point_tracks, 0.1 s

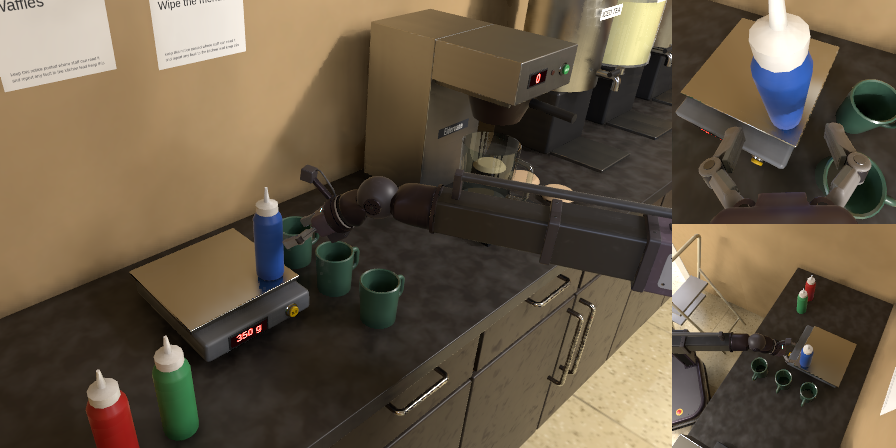R -79 18 1135, -77 32 54, 35 -50 79, 70. Camera 796, 2 -85 -53
0: (342.9, 211.2, 1.070)
1: (283.2, 245.0, 1.100)
2: (302.5, 220.7, 1.171)

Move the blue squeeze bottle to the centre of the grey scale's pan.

0: (335.3, 209.5, 1.074)
1: (275.7, 242.9, 1.103)
2: (295.5, 219.0, 1.175)
